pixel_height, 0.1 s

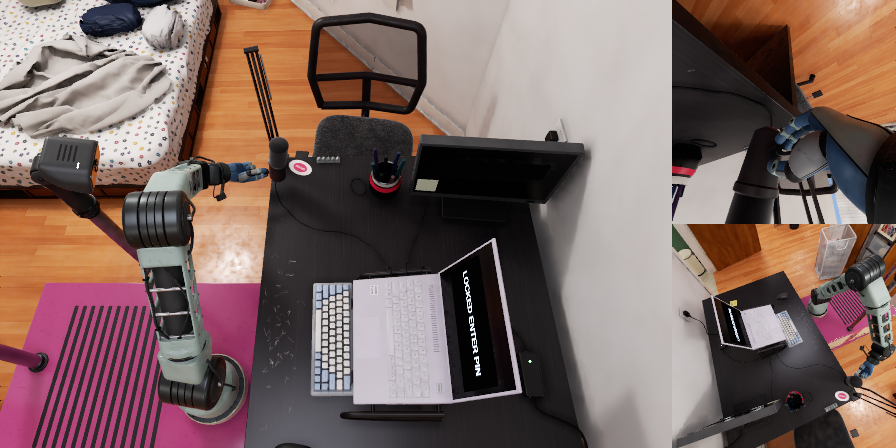R -271 1108 773, 97 -1 24, -9 91 41, 22, tips 13 23 104, 20 57 105, 6 57 105, -8 34 55, -18 33 49. Camera 1196, -3 88 47, 100 4 0

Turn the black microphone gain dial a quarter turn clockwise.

R262171088500500500504t500498501i500500500m500500500r500500501l500500500
